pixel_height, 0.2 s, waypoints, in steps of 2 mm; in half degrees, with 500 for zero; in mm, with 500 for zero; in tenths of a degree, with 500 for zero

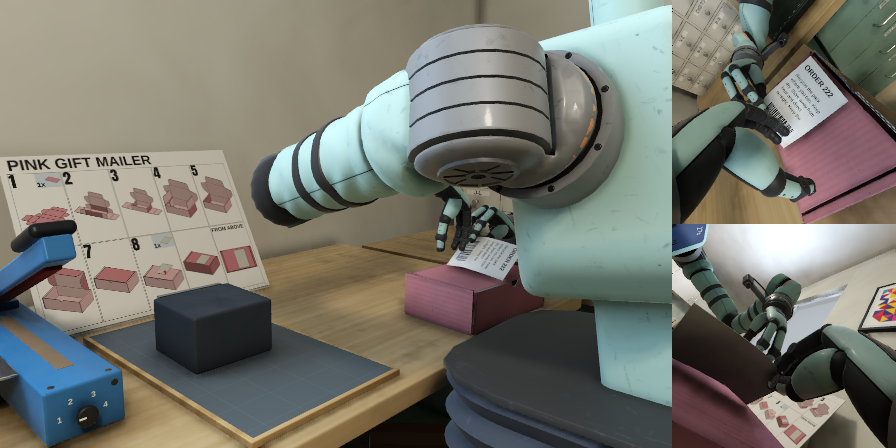R 247 203 995, -73 43 -53, -40 -90 -19, 0, tips 14 35 104, 19 43 104, 4 43 105. L 194 196 921, -11 99 -8, -62 -14 -77, 54, tips 13 -6 104, 18 -73 105, 3 -73 105. Base. Camera 1118, 0 17 98, 100 -1 0

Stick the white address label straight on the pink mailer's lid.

R471240457501499501500t503515494i498491496m500494497 L451245459500499500500t500499499i500500500m500501500
